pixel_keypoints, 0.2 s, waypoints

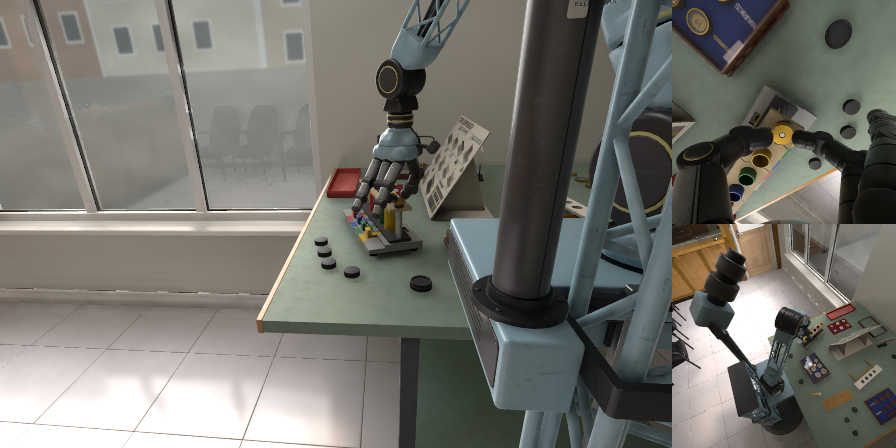R 154 -61 924, 5 92 38, -75 29 -60, 22, tips 0 -25 158, 30 112 167, 0 20 160, -30 115 165. Base. Camera 441, -5 -93 -38

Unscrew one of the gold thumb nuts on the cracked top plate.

R562390501563460499560465502t500504498i500496502m500494498r500501499 B500500500
